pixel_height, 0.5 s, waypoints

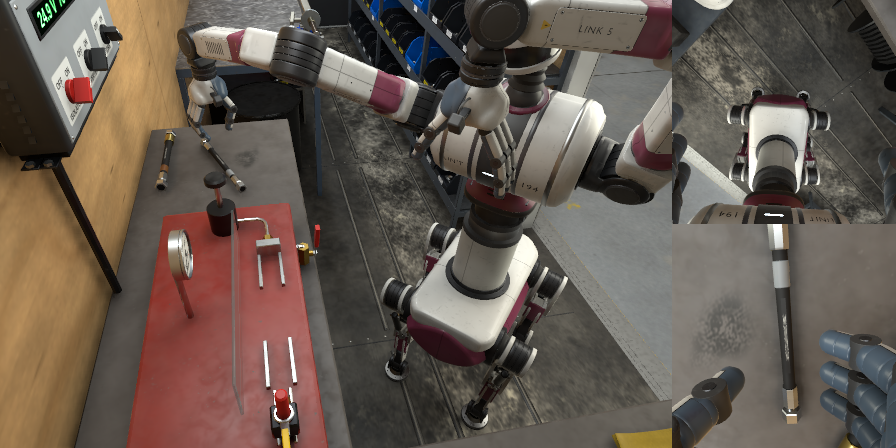R -322 626 1084, 1 100 -1, -83 0 -55, 51, tips 0 -36 145, 23 32 147, 0 32 147, -23 32 147. L 202 417 607, 0 100 0, -82 0 57, 126, tips 0 76 145, 23 -74 147, 0 -74 147, -23 -74 147. Camera 751, 0 67 75, 100 0 0

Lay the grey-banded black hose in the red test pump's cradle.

R217143079501500500496t500503500i500500500m500500500r500500500 L459166333500500500500
